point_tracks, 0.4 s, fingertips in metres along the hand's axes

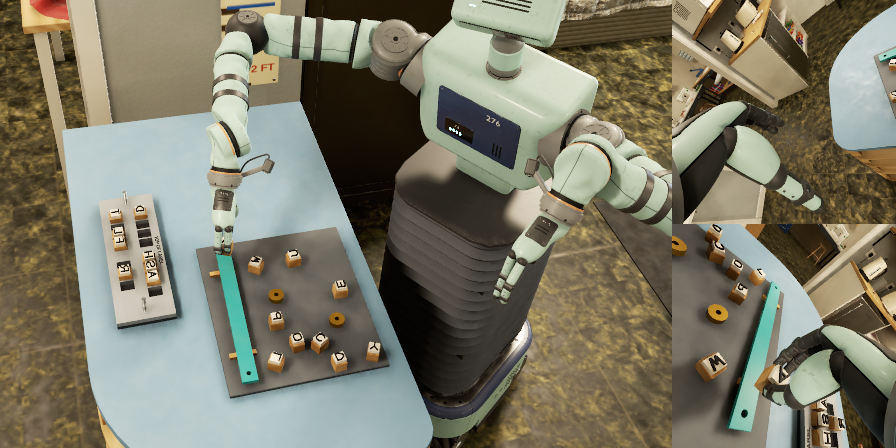R -211 35 1636, -8 68 73, -11 72 -69, 21, tips 13 23 104, 18 57 105, 4 56 105. L 278 81 1302, -8 69 72, 63 -53 57, 81, tips 13 10 103, 18 -89 104, 3 -90 105. Base. Camera 1308, 8 -69 -72
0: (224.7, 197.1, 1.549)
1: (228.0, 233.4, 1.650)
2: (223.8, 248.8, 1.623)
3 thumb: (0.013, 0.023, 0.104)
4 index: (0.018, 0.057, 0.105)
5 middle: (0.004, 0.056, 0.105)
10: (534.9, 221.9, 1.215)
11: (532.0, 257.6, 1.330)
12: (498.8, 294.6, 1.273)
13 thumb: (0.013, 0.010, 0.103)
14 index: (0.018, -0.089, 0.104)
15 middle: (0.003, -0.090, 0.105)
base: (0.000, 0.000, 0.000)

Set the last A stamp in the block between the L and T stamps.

0: (194.6, 187.0, 1.561)
1: (200.5, 226.8, 1.656)
2: (193.9, 235.6, 1.639)
3 thumb: (0.015, 0.043, 0.098)
4 index: (0.018, 0.045, 0.101)
5 middle: (0.003, 0.048, 0.103)
10: (535.1, 221.8, 1.215)
11: (532.1, 257.5, 1.330)
12: (498.9, 294.5, 1.273)
